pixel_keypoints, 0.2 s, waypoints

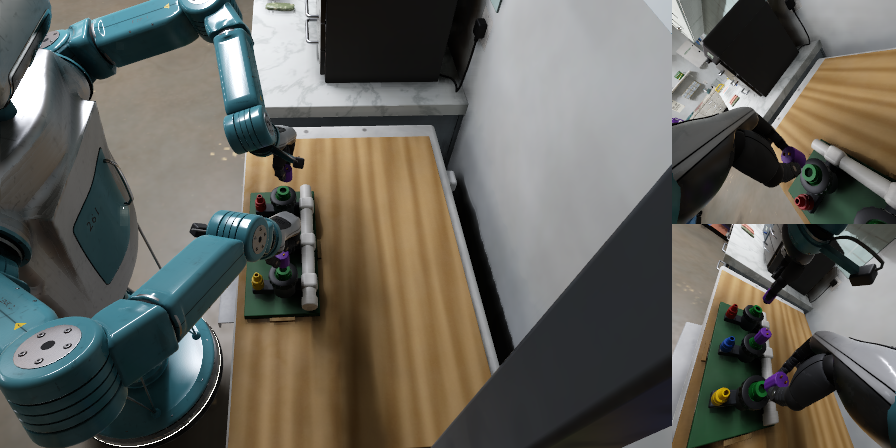R -99 57 889, -3 60 80, 54 -66 52, 10, tips 15 29 124, 15 64 125, 7 45 63. L -108 -115 1009, -4 60 80, -26 77 -59, 10, tips 16 -29 124, 15 -64 125, 6 -45 63. Base. Camera 900, 3 -60 -80

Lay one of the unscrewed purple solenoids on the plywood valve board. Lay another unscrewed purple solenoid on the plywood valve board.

R451517472451580478458569471t501516495i502486496m500500500 L468328532466397533471388526t501487497i502513496m500501500 B500500500
